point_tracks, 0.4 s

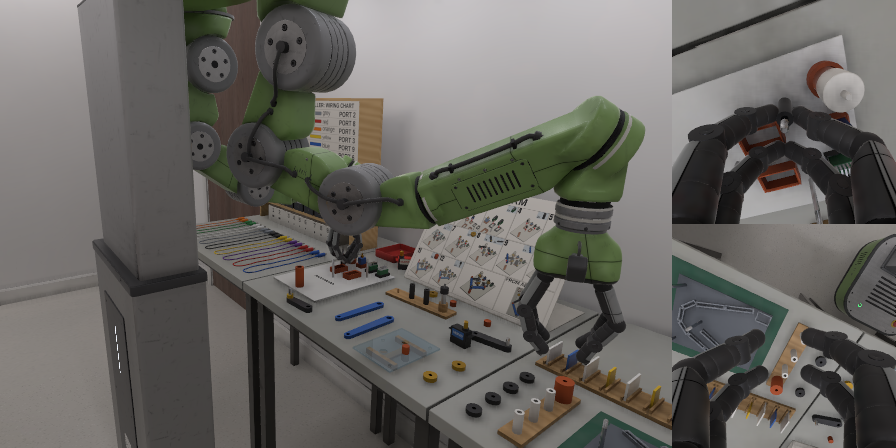R 286 148 579, -2 97 25, -90 -12 42, 30, tips 18 -23 146, 18 23 147, -18 23 147, -18 -23 147. L 26 97 1353, -2 97 26, 95 -6 30, 9, tips 18 13 146, 18 -12 146, -18 -4 147, -18 7 147. Base. Camera 480, 2 -97 -25
0: (576.1, 249.8, 0.549)
1: (584.1, 345.1, 0.569)
2: (540.5, 335.9, 0.590)
3: (0.018, -0.023, 0.146)
4: (0.018, 0.023, 0.147)
5: (-0.018, 0.023, 0.147)
6: (-0.018, -0.023, 0.147)
10: (344.6, 216.4, 1.322)
11: (348.3, 255.5, 1.357)
12: (339.0, 256.3, 1.349)
13: (0.018, 0.013, 0.146)
14: (0.018, -0.012, 0.146)
15: (-0.018, -0.004, 0.147)
16: (-0.018, 0.007, 0.147)
base: (0.000, 0.000, 0.000)

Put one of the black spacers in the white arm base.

0: (575.9, 249.6, 0.549)
1: (584.1, 344.8, 0.569)
2: (540.4, 335.7, 0.590)
10: (344.5, 216.8, 1.323)
11: (348.9, 255.9, 1.358)
12: (338.2, 256.8, 1.348)
13: (0.018, 0.016, 0.146)
14: (0.018, -0.015, 0.147)
15: (-0.018, -0.007, 0.147)
16: (-0.018, 0.010, 0.147)
